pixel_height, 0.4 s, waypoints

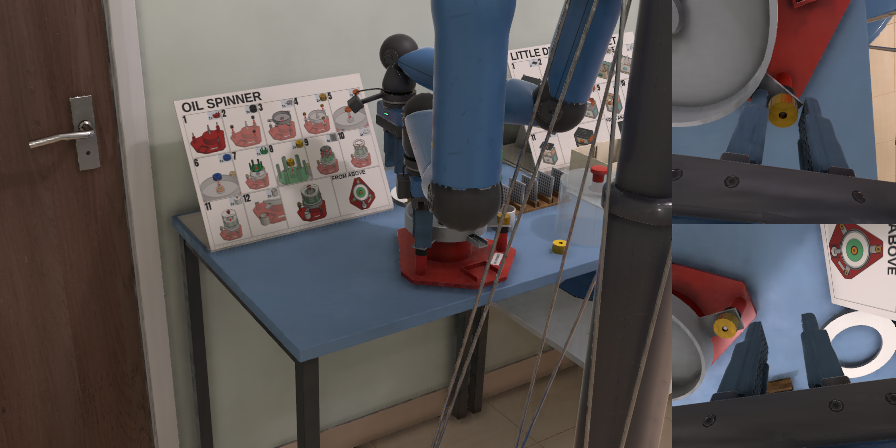R 119 617 1638, 0 100 0, -41 0 91, 31. L 149 662 1393, 1 100 0, 2 0 -100, 29. Base. Camera 749, 0 42 91, 100 1 0

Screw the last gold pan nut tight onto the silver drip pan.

R396163132 L421235086500418501471 B500500500
